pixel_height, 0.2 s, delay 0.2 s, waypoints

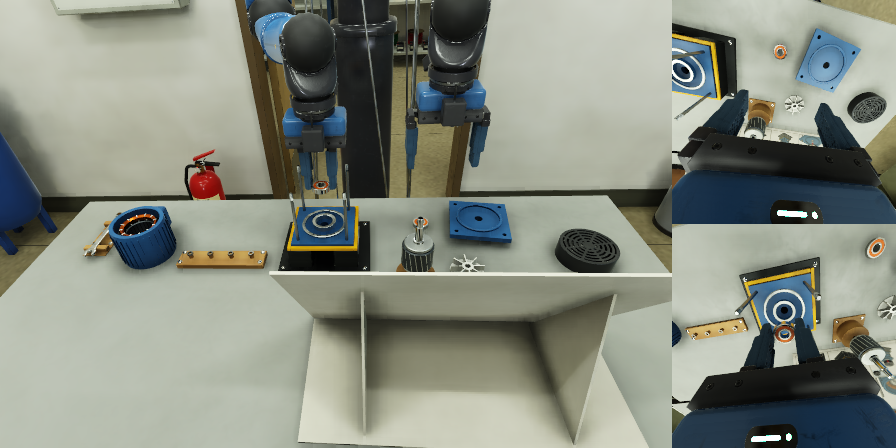R -49 368 581, -1 100 0, 100 1 -7, 31. L 158 341 586, 0 100 0, 100 0 -5, 94. Camera 525, -4 63 78, 100 6 0

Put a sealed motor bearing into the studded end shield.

R322202104500497500498 L442158183499500500500
